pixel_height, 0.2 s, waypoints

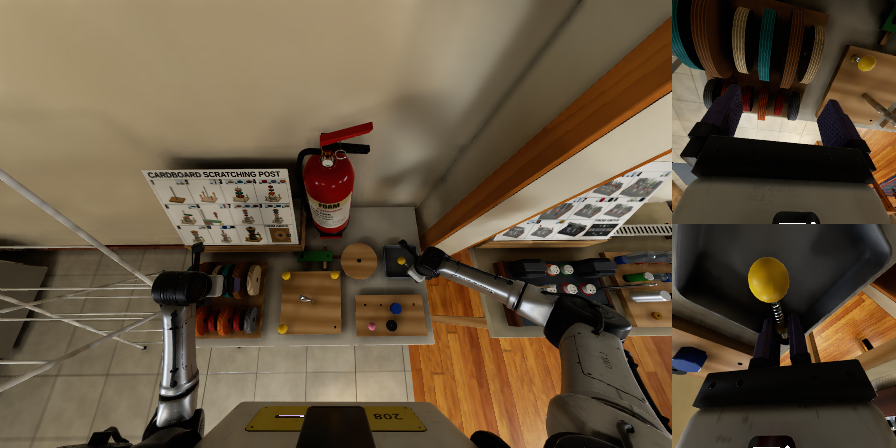R 299 860 142, 0 100 1, 68 -1 73, 14. L -346 685 72, 0 99 14, 100 0 1, 94. Base. Head 0 69. Camera 873, 0 93 36, 100 0 0

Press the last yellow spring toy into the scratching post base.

R410271000501500502486 L217284189500500500500 B500500500
